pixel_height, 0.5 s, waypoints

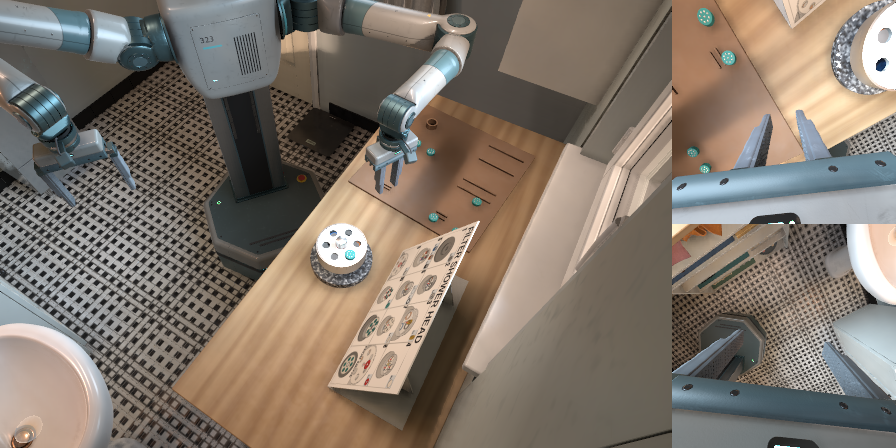R -566 837 642, 0 100 0, -94 0 -35, 128. L 129 970 763, 0 100 0, -85 0 -53, 39. Base. Camera 1088, -1 84 55, 100 1 0

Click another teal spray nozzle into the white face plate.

R100191251500500500500 L402156092501500500500 B500500500
